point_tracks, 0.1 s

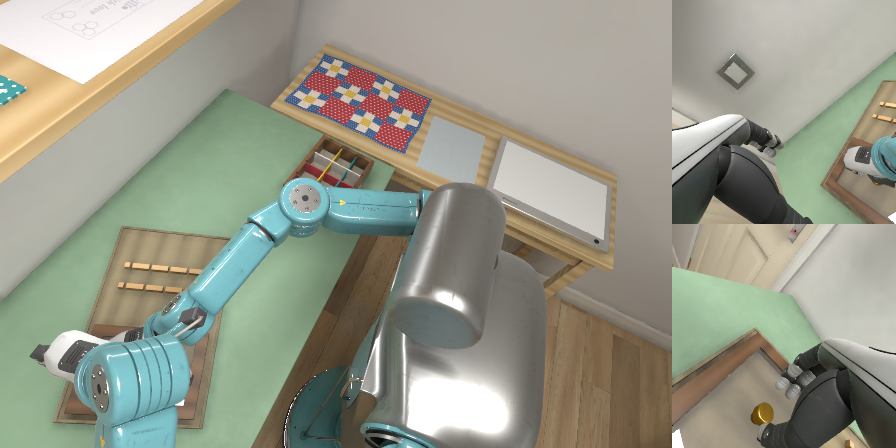R -381 268 826, -20 55 81, -98 -5 -20, 41, tips 15 19 124, 22 75 125, 4 75 125. L -307 196 561, -19 55 81, 92 38 -4, 96, tips 15 12 123, 21 -106 124, 4 -106 125. Base. Camera 1779, 19 -55 -81
0: (124.2, 342.0, 0.729)
1: (153.7, 362.1, 0.832)
2: (119.6, 362.7, 0.820)
3: (0.015, 0.019, 0.124)
4: (0.022, 0.075, 0.125)
5: (0.004, 0.075, 0.125)
10: (71.9, 343.0, 0.464)
11: (140.0, 390.5, 0.559)
12: (59.8, 355.5, 0.563)
13: (0.015, 0.012, 0.123)
14: (0.021, -0.106, 0.124)
15: (0.004, -0.106, 0.125)
base: (0.000, 0.000, 0.000)

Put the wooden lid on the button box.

0: (125.0, 344.0, 0.734)
1: (153.8, 363.7, 0.837)
2: (121.0, 364.3, 0.825)
3: (0.015, 0.021, 0.124)
4: (0.022, 0.074, 0.125)
10: (71.9, 343.0, 0.464)
11: (140.0, 390.5, 0.559)
12: (59.8, 355.6, 0.563)
